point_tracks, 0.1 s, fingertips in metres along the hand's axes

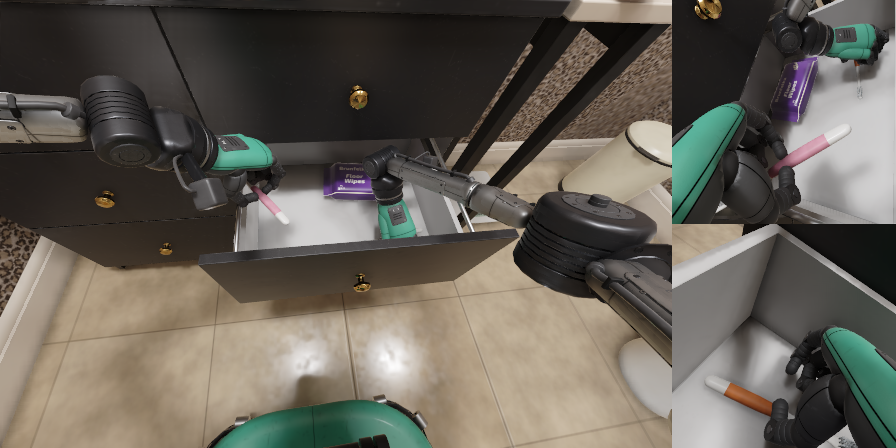R 166 39 652, 14 43 89, 28 85 -45, 16, tips 17 25 106, 17 69 107, 6 44 74, -10 40 66, -21 39 60. L -131 -50 446, -8 49 87, -71 58 -39, 2, tips 18 -34 107, 19 -56 108, 7 -45 63, -10 -43 56, -22 -41 51. Base. Head -8 30. Camera 974, 7 -50 -86
0: (404.6, 217.4, 0.545)
1: (397.2, 232.3, 0.660)
2: (402.8, 244.7, 0.644)
3 thumb: (0.017, 0.025, 0.106)
4 index: (0.017, 0.069, 0.107)
5 middle: (0.006, 0.044, 0.074)
6 ring: (-0.010, 0.040, 0.066)
7 little: (-0.021, 0.039, 0.060)
10: (244.0, 141.7, 0.342)
11: (254.7, 198.0, 0.442)
12: (265.1, 191.2, 0.450)
13 thumb: (0.018, -0.034, 0.107)
14 index: (0.019, -0.056, 0.108)
15 middle: (0.007, -0.045, 0.063)
16 ring: (-0.010, -0.043, 0.056)
17 little: (-0.022, -0.041, 0.051)
base: (0.000, 0.000, 0.000)
head: (-0.139, 0.523)

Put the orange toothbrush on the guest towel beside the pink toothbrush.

0: (403.5, 215.6, 0.549)
1: (395.4, 229.8, 0.665)
2: (401.7, 242.0, 0.650)
3 thumb: (0.016, 0.024, 0.107)
10: (244.0, 141.8, 0.342)
11: (255.2, 197.8, 0.442)
12: (264.7, 191.6, 0.450)
13 thumb: (0.019, -0.038, 0.105)
14 index: (0.020, -0.050, 0.104)
17 little: (-0.021, -0.041, 0.051)
